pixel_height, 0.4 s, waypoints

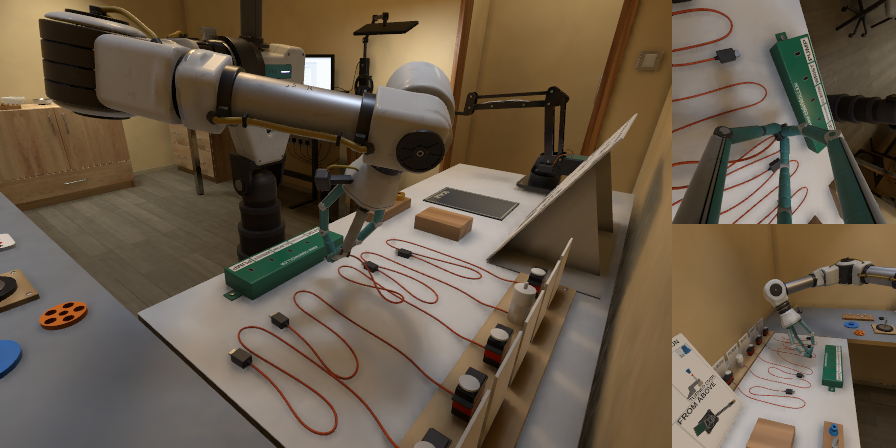R -1 294 552, -33 87 37, 11 -35 93, 5, tips 0 -12 199, 1 0 197, -11 8 199. Camera 358, 1 40 91, 100 -1 0

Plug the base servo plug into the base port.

R329230091502470473503t499519493i493496498m521477488
